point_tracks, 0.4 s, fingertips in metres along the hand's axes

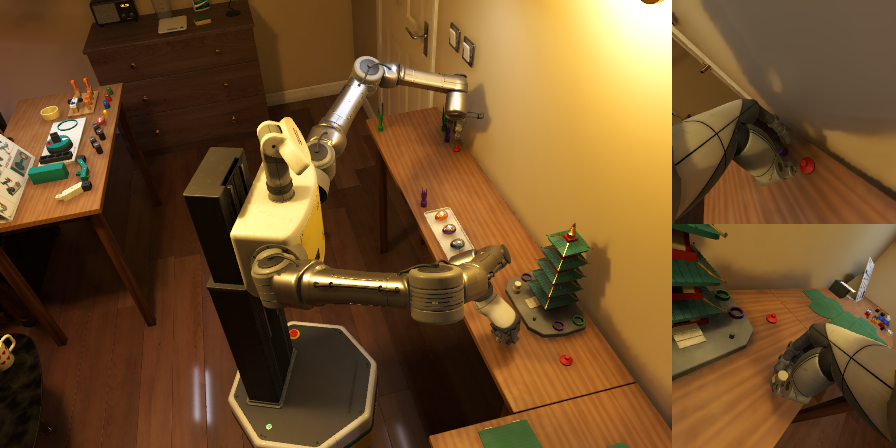R 441 288 1381, 17 67 73, 63 50 -60, 13, tips 16 35 134, 26 64 135, 7 65 136, -11 44 71. L 467 -348 1997, 9 67 74, -18 74 -65, 27, tips 15 -29 134, 26 -72 135, 7 -72 135, -11 -43 71. Base. Camera 1995, -8 -73 -68
0: (503.9, 306.7, 1.294)
1: (496.0, 327.7, 1.391)
2: (506.0, 335.3, 1.371)
3 thumb: (0.016, 0.035, 0.134)
4 index: (0.026, 0.064, 0.135)
5 middle: (0.007, 0.065, 0.136)
6 ring: (-0.011, 0.044, 0.071)
10: (459.2, 106.4, 1.908)
11: (456.4, 136.3, 1.982)
12: (456.8, 128.6, 2.012)
13 thumb: (0.015, -0.029, 0.134)
14 index: (0.026, -0.072, 0.135)
15 middle: (0.007, -0.072, 0.135)
16 ring: (-0.011, -0.043, 0.071)
base: (0.000, 0.000, 0.000)

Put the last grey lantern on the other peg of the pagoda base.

0: (504.2, 306.1, 1.293)
1: (498.2, 328.6, 1.386)
2: (504.4, 333.3, 1.374)
3 thumb: (0.017, 0.047, 0.130)
4 index: (0.025, 0.060, 0.133)
5 middle: (0.006, 0.059, 0.133)
6 ring: (-0.011, 0.044, 0.067)
14 index: (0.026, -0.073, 0.135)
15 middle: (0.007, -0.072, 0.136)
